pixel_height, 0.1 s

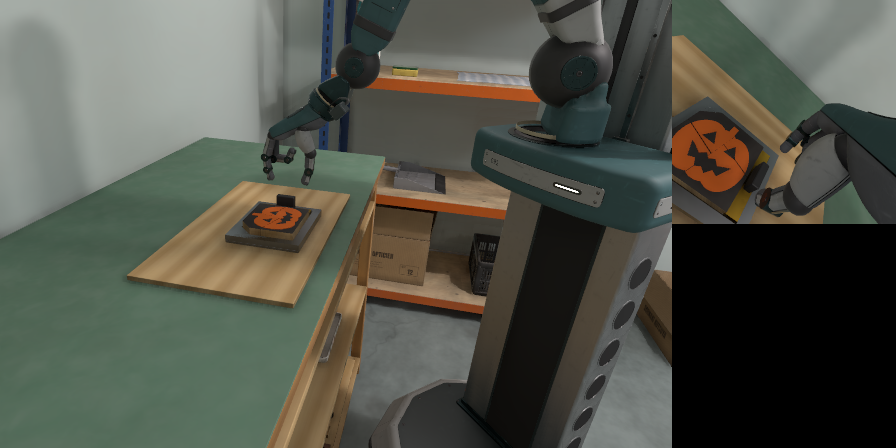R -77 282 807, -2 100 -1, -97 -2 22, 34, tips 15 13 124, 16 81 126, 6 44 73. Base. Camera 378, 2 42 90, 100 -5 0

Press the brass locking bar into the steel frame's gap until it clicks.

R297158127500502500499t500500500i500499500m500499501 B500500500
